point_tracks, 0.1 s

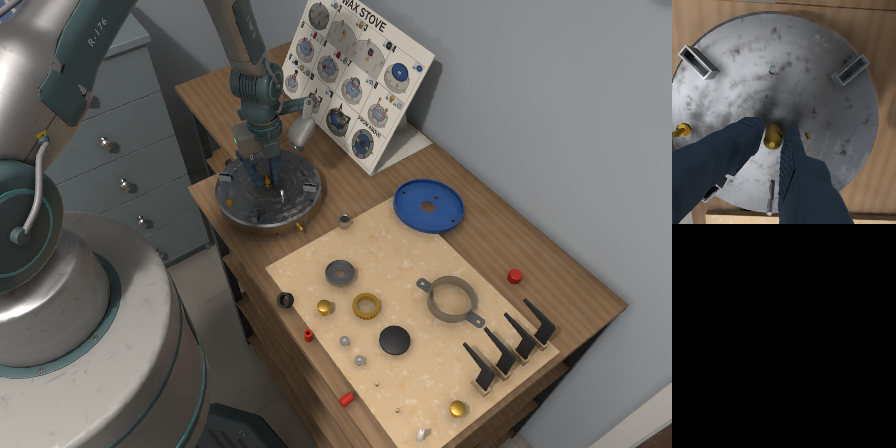R -137 -101 1137, 1 62 79, 93 -29 22, 21. Camera 893, -1 -62 -78
0: (264.5, 134.0, 1.043)
1: (261.9, 178.5, 1.133)
2: (280.3, 173.3, 1.142)

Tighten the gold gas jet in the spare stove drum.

0: (264.7, 133.6, 1.043)
1: (261.7, 178.7, 1.131)
2: (279.6, 172.5, 1.143)
